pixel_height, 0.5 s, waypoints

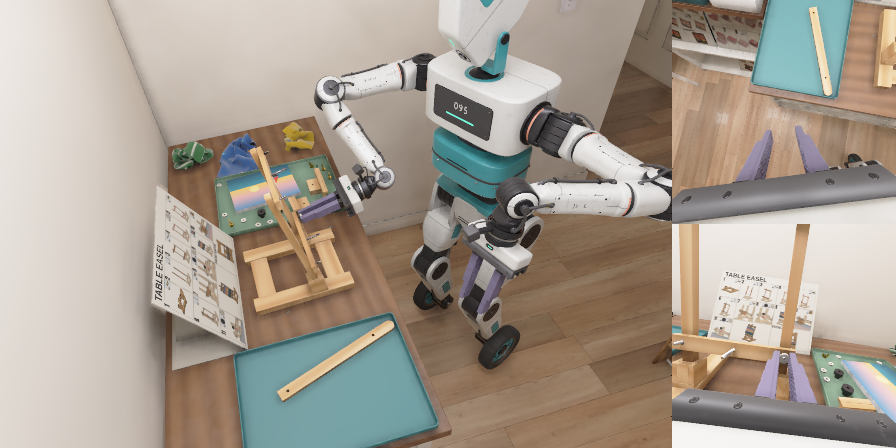R -173 921 1011, -93 23 -29, -30 0 96, 16. L 226 834 617, -21 97 -15, -55 0 83, 42. Base. Camera 1042, -6 69 72, 100 9 0

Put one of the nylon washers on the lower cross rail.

R302215121500500500496 L473298208 B500500500
